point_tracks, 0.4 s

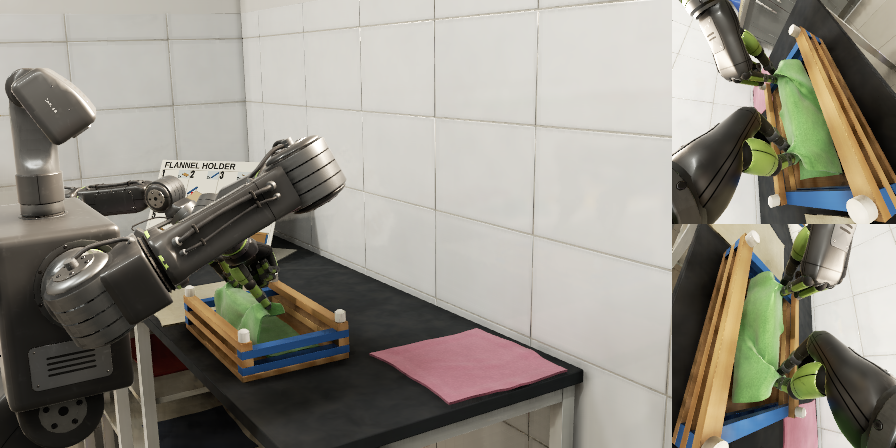R -133 144 1414, 45 88 18, 1 -21 98, 0, tips 11 39 125, 16 54 126, 6 45 63, -10 43 56, -22 42 51. L -211 116 1556, 36 79 50, -70 -13 70, 0, tips 15 -38 125, 17 -53 126, 6 -45 63, -10 -43 56, -22 -42 51. Base. Camera 549, -3 -98 -21
0: (232.5, 244.3, 1.393)
1: (262.6, 302.3, 1.404)
2: (263.7, 299.0, 1.424)
3: (0.011, 0.039, 0.125)
4: (0.016, 0.054, 0.126)
5: (0.006, 0.045, 0.063)
6: (-0.010, 0.043, 0.056)
7: (-0.022, 0.042, 0.051)
10: (205.3, 233.9, 1.495)
11: (228.4, 278.9, 1.563)
12: (234.3, 280.7, 1.549)
13: (0.015, -0.038, 0.125)
14: (0.017, -0.053, 0.126)
15: (0.006, -0.045, 0.063)
16: (-0.010, -0.043, 0.056)
17: (-0.022, -0.042, 0.051)
base: (0.000, 0.000, 0.000)

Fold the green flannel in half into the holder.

0: (246.5, 250.7, 1.406)
1: (276.2, 308.2, 1.417)
2: (277.2, 304.8, 1.437)
3: (0.018, 0.066, 0.114)
4: (0.021, 0.028, 0.115)
6: (-0.010, 0.044, 0.055)
7: (-0.022, 0.041, 0.051)
10: (218.6, 240.0, 1.513)
11: (240.7, 284.0, 1.581)
12: (246.7, 285.9, 1.567)
13: (0.017, -0.064, 0.114)
14: (0.021, -0.027, 0.114)
15: (0.006, -0.044, 0.063)
17: (-0.021, -0.041, 0.051)
